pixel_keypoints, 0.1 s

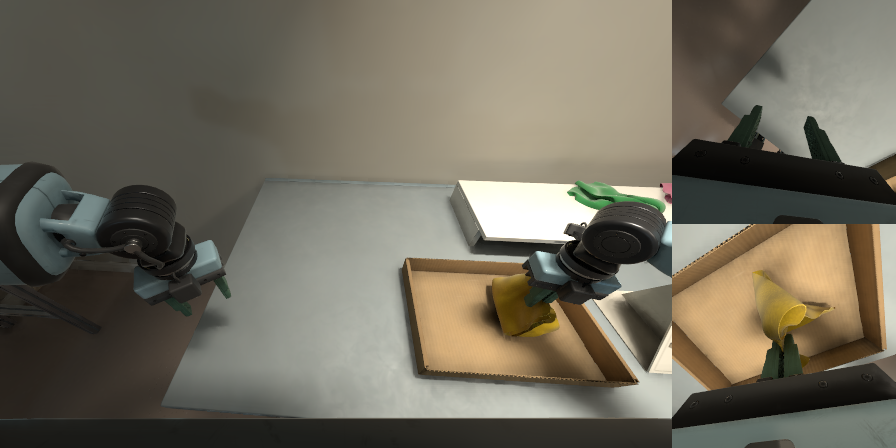R 406 157 486, 0 70 72, 97 18 -18, 3. L -243 142 447, 0 70 72, 87 -36 35, 60. Base. Head 0 46. Camera 571, 0 -70 -72

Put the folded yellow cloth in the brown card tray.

R730561523686609517695612520 L340556500 B500500500
